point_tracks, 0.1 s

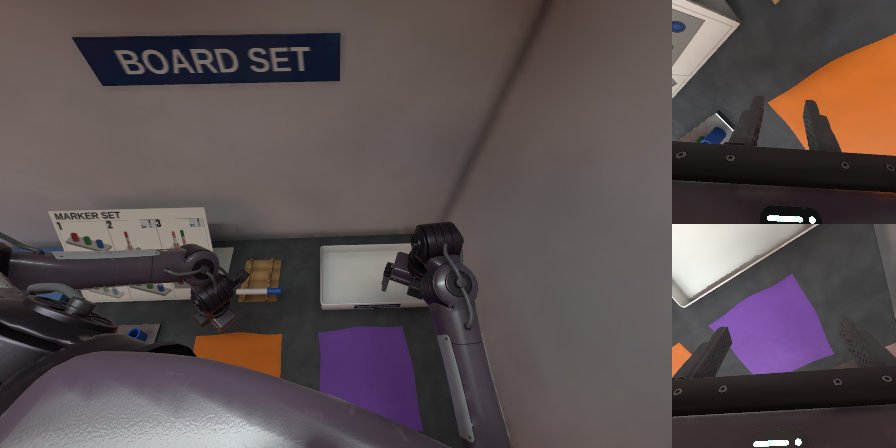R 171 161 647, 0 62 78, 93 29 -23, 110. L -320 253 755, -31 53 79, 72 67 -17, 40. Base. Camera 1649, 0 -62 -79
0: (422.6, 267.3, 0.553)
1: (382.3, 283.9, 0.662)
2: (438.8, 303.6, 0.632)
10: (213.1, 304.3, 0.660)
11: (222.0, 326.1, 0.750)
12: (207.4, 309.7, 0.760)
base: (0.000, 0.000, 0.000)

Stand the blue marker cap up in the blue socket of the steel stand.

0: (422.7, 267.3, 0.553)
1: (382.4, 284.0, 0.662)
2: (438.8, 303.6, 0.632)
10: (233.0, 285.8, 0.692)
11: (232.9, 315.4, 0.765)
12: (225.9, 295.9, 0.790)
